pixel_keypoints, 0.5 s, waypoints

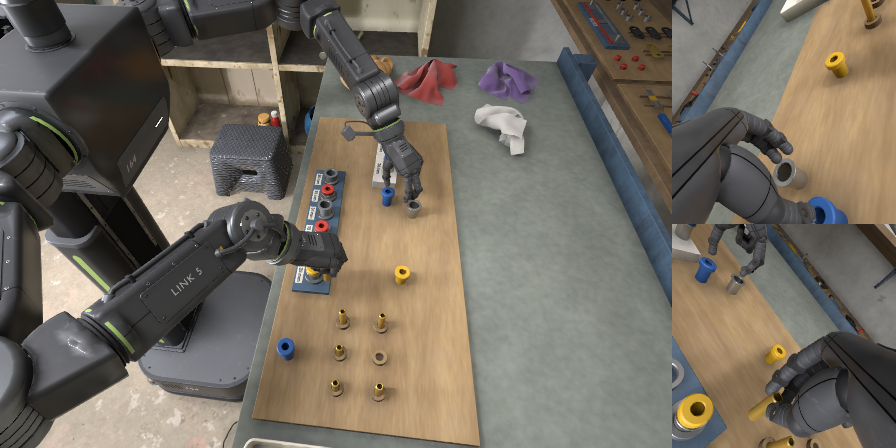R -18 74 655, 12 60 79, 96 -28 7, 2, tips 12 32 104, 21 48 106, 5 46 104, -9 36 47, -18 35 43. L 133 -75 814, 2 63 78, -65 -58 49, 47, tips 13 -10 105, 20 -69 106, 5 -69 106, -8 -34 55, -18 -33 50. Base. Camera 1539, -2 -62 -79

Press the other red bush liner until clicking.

R462480558470543550479539550t504512495i497488495m500500500r500500500l500500500 L586396510569449507589472508t500500500i500500500m500500500r500500499l500500500 B500500500
